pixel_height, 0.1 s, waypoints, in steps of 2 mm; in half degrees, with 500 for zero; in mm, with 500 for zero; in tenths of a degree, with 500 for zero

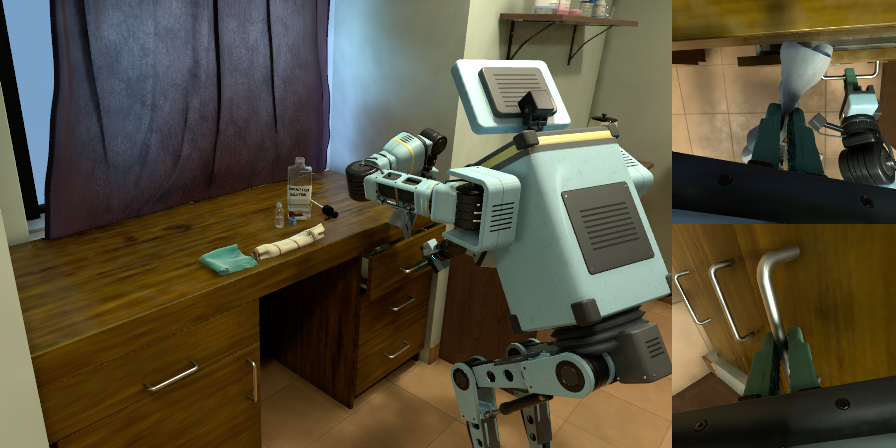R 331 829 1754, -52 70 49, -51 -71 48, 10. L 263 534 1650, -25 96 10, 84 17 51, 8. Base. Camera 1399, 1 36 93, 100 -4 0

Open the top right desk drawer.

R426270284499500499490 L409198433499500500498 B500500500
